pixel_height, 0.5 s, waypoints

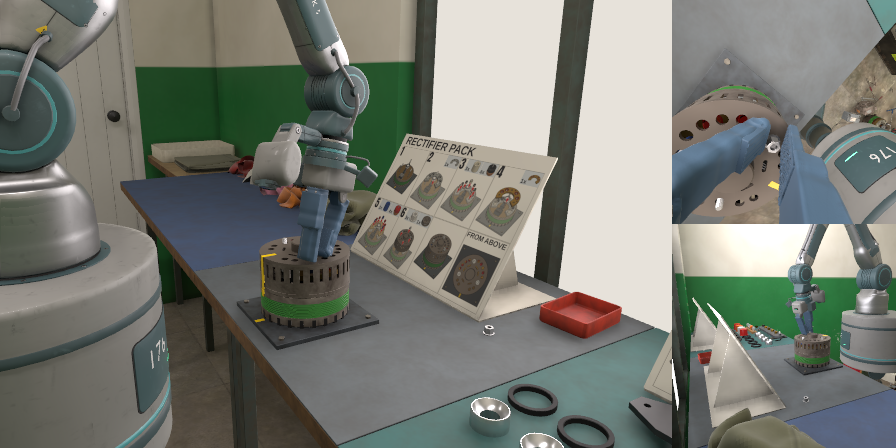R -40 267 779, -16 97 -20, -58 -26 -77, 17. Camera 399, 0 27 96, 100 0 0

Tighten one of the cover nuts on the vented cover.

R310252131500500499494
